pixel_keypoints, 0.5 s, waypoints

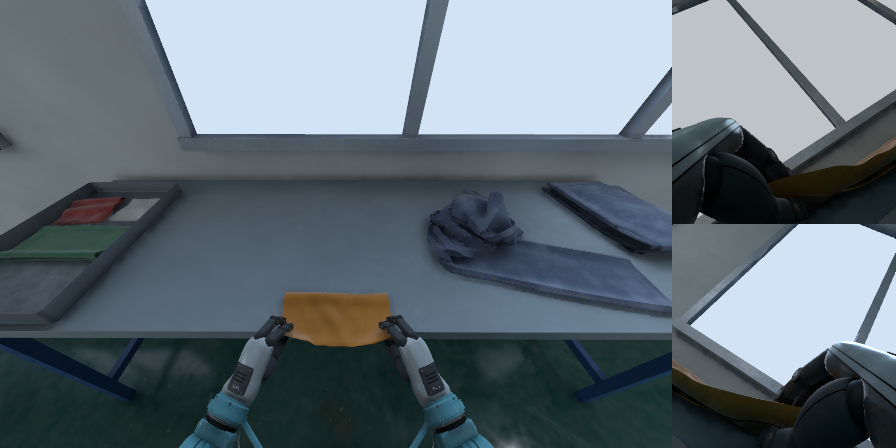R 107 228 475, -35 -13 93, -10 -98 -18, 10, tips 15 34 124, 21 59 125, 4 58 125. L -107 228 477, 35 -13 93, -11 98 18, 3, tips 15 -38 125, 21 -55 126, 4 -56 125. Base. Head 0 40. Camera 501, 0 -77 -64

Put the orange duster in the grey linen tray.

R590707491549656492548644498t500508500i500492500m500490500 L409705494449654495450644499t501492498i500508498m500509500
